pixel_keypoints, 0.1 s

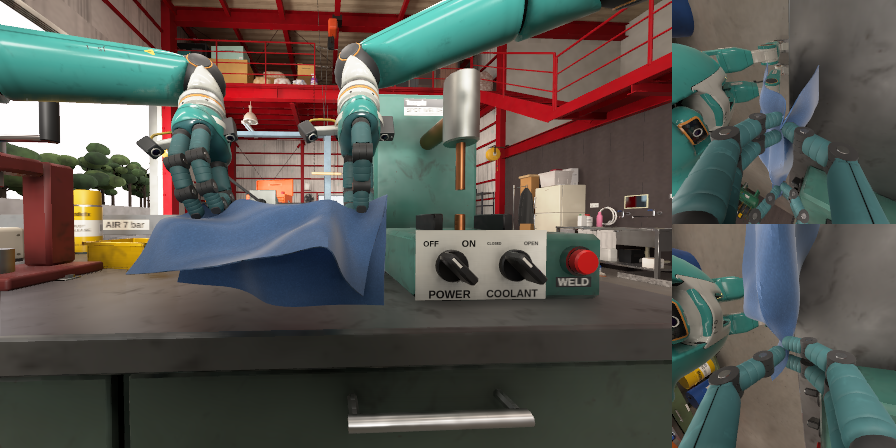R 28 -22 261, -2 92 -40, 4 40 92, 0, tips 0 -7 143, 12 6 145, -12 6 145. L -147 -19 265, 29 87 -40, 4 40 92, 0, tips 0 6 143, 12 -8 145, -12 -10 146. Camera 930, 0 -100 -2

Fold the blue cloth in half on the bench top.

R522355501524464502523477502t500516492i500487494m500487494 L369365501379480501370468501t500485492i500514494m500516493
